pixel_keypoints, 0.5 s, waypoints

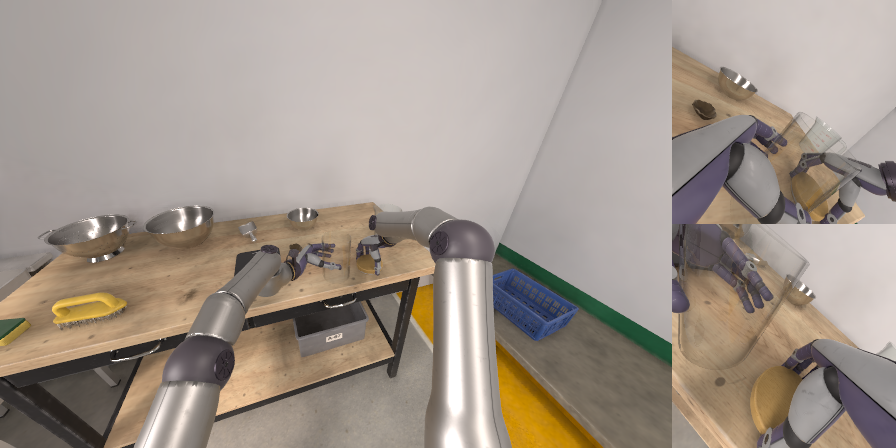R 125 152 858, 0 87 49, -50 -42 76, 90, tips 17 0 137, 27 105 138, 6 107 138, -16 101 134. L -8 117 788, 94 14 31, 21 48 -85, 93, tips 17 1 137, 28 -109 139, 5 -108 138, -17 -105 134. Camera 571, 0 -87 -49

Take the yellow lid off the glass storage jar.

R534518500542571494522545505t500496500i500503500m500503500r500504500 L458536473495555482490530468t502458497i500520502m500515500r499506501
